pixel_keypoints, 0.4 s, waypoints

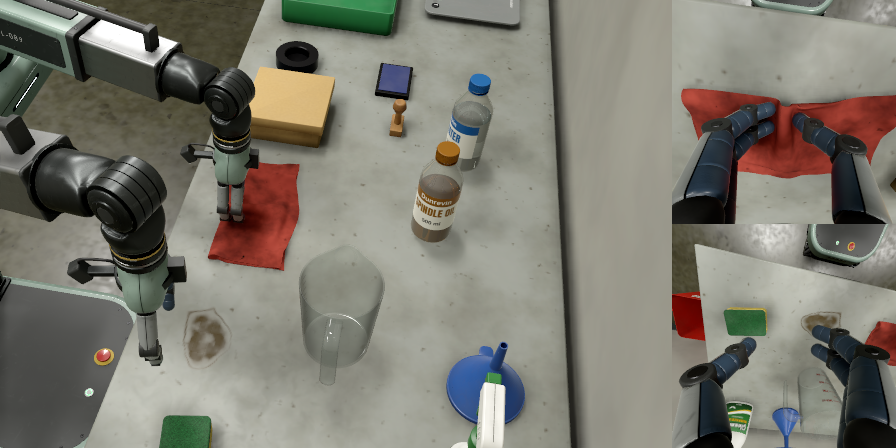R -223 129 947, -6 65 76, -9 -76 64, 61, tips 0 -40 146, 12 38 147, -12 39 147. L -173 -31 1313, -6 67 74, 10 -74 67, 18, tips 0 18 145, 12 -17 146, -12 -18 146. Camera 991, 6 -66 -75

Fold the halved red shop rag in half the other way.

R309566500319698498323610501t500500500i500500500m500500500 L397398502401467497399480506t500490497i500508498m500508498
